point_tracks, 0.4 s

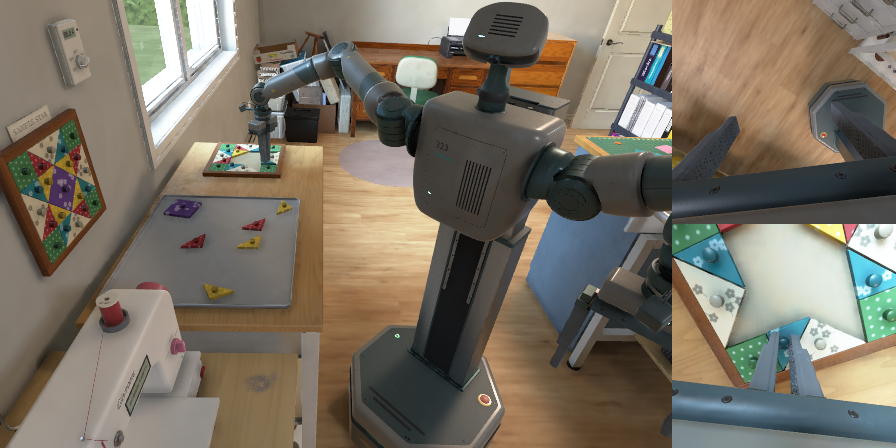R -287 -268 1650, -4 83 56, 46 -48 74, 14. L 373 223 551, -5 83 56, -70 -42 57, 128. Base. Camera 1594, 5 -83 -56
0: (262.6, 128.8, 1.583)
1: (261.9, 158.6, 1.637)
2: (266.9, 155.5, 1.663)
10: (652.5, 327.1, 0.484)
11: (554.6, 354.3, 0.593)
12: (674.1, 426.1, 0.509)
base: (0.000, 0.000, 0.000)

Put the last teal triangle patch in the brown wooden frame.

0: (263.7, 129.9, 1.584)
1: (261.7, 160.3, 1.633)
2: (268.8, 156.0, 1.669)
10: (653.1, 327.3, 0.484)
11: (555.0, 354.4, 0.593)
12: (674.4, 426.3, 0.509)
